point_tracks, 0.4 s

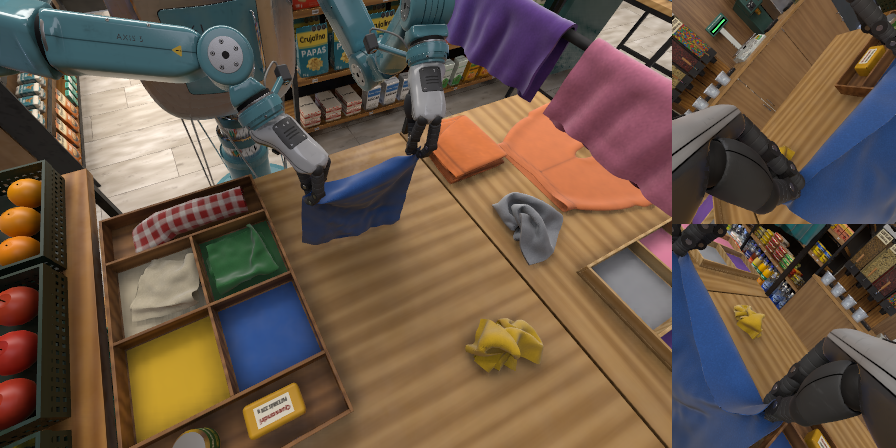R -39 -51 506, 7 62 78, 75 48 -45, 0, tips 14 41 126, 22 48 125, 4 47 126. L 140 -134 548, -1 66 75, -15 -74 65, 0, tips 12 -41 124, 21 -42 123, 2 -50 126. Base. Camera 1379, 4 -53 -85
0: (300.3, 131.6, 0.412)
1: (307.8, 190.2, 0.511)
2: (316.3, 195.5, 0.502)
3: (0.014, 0.041, 0.126)
4: (0.022, 0.048, 0.125)
5: (0.004, 0.047, 0.126)
10: (428.0, 82.6, 0.458)
11: (410.4, 146.1, 0.554)
12: (413.9, 152.5, 0.541)
13: (0.012, -0.041, 0.124)
14: (0.021, -0.042, 0.123)
15: (0.002, -0.050, 0.126)
base: (0.000, 0.000, 0.000)

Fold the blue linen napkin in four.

0: (295.9, 129.2, 0.434)
1: (303.5, 185.6, 0.532)
2: (311.6, 190.6, 0.523)
3: (0.018, 0.072, 0.112)
4: (0.018, 0.029, 0.116)
5: (0.005, 0.037, 0.120)
10: (419.1, 81.1, 0.478)
11: (403.0, 141.9, 0.576)
12: (406.3, 148.3, 0.563)
13: (0.018, -0.064, 0.113)
14: (0.019, -0.031, 0.117)
15: (0.005, -0.039, 0.120)
